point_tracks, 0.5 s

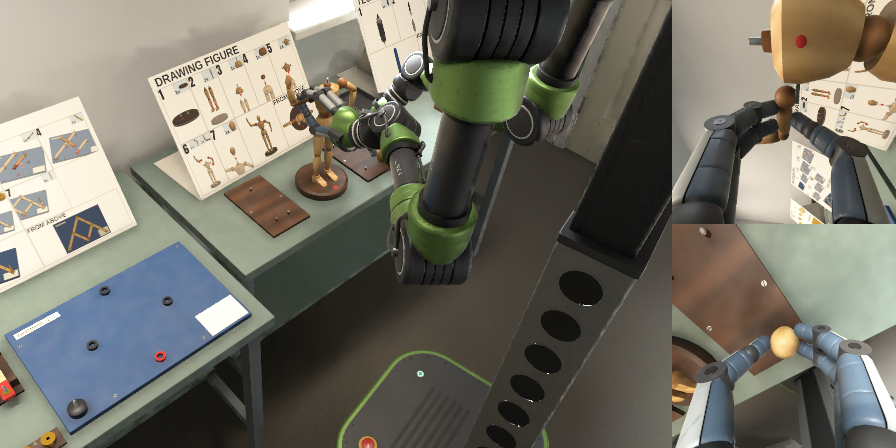R 119 -190 1566, -7 71 70, 97 -12 21, 24, tips 0 -22 146, 12 19 147, -12 20 147. L -64 -259 1288, -74 -56 38, -20 71 67, 10, tips 0 14 144, 12 -13 146, -12 -12 146. Base. Camera 990, 6 -71 -70
0: (387.1, 110.2, 1.482)
1: (373.0, 150.2, 1.561)
2: (389.5, 148.6, 1.570)
3: (0.000, -0.022, 0.146)
4: (0.012, 0.019, 0.147)
5: (-0.012, 0.020, 0.147)
10: (346.7, 129.1, 1.242)
11: (303.5, 106.7, 1.298)
12: (305.8, 94.8, 1.278)
13: (0.000, 0.014, 0.144)
14: (0.012, -0.013, 0.146)
15: (-0.012, -0.012, 0.146)
base: (0.000, 0.000, 0.000)

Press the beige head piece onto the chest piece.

0: (385.8, 91.2, 1.447)
1: (374.8, 132.8, 1.528)
2: (385.1, 131.8, 1.534)
3: (0.000, -0.008, 0.141)
4: (0.012, 0.010, 0.143)
5: (-0.012, 0.009, 0.143)
10: (346.6, 129.8, 1.243)
11: (303.2, 108.4, 1.301)
12: (305.9, 94.4, 1.277)
13: (0.000, 0.018, 0.144)
14: (0.012, -0.016, 0.146)
15: (-0.012, -0.015, 0.146)
